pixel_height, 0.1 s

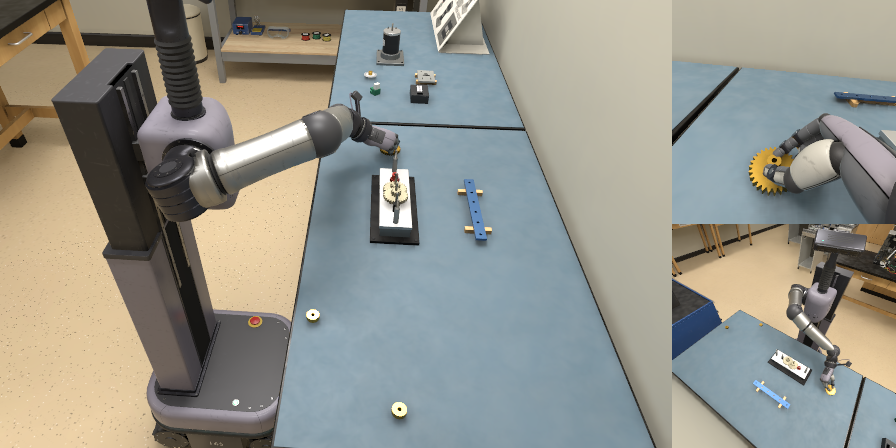R 155 749 1177, 31 74 60, 89 0 -45, 4, tips 13 26 104, 13 48 105, 6 37 54, -8 34 49. Base. Camera 770, 0 66 75, 100 0 0

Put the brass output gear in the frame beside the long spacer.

R390138039500501500496t501512496i502488496m500501499r500501498 B500500500
